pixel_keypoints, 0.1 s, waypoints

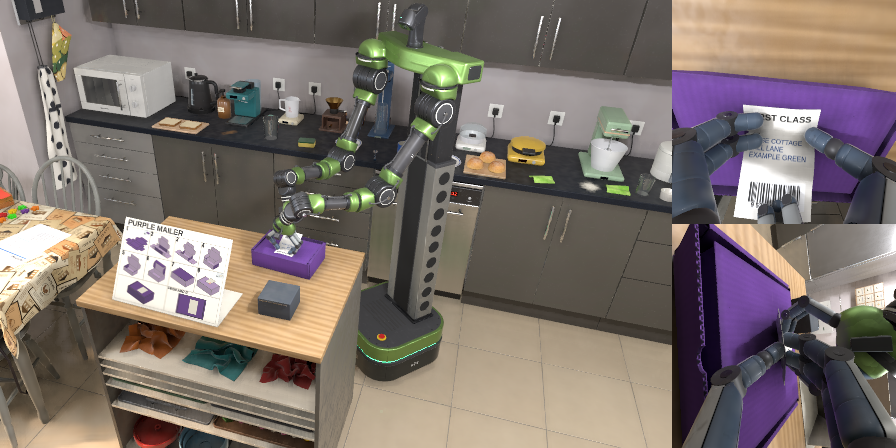R -177 37 2101, 10 83 -54, -13 -53 -84, 0, tips 0 -7 145, 12 6 146, -12 5 146. L -201 106 2064, -3 85 52, -93 -21 29, 40, tips 0 29 129, 12 -28 130, -12 -28 130. Base. Camera 1249, 4 -85 -52

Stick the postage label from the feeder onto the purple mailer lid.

R453476500455515502454510498t500509495i500492496m500490496 L447503502440538503456545501t500500500i500500500m500500501 B500499500
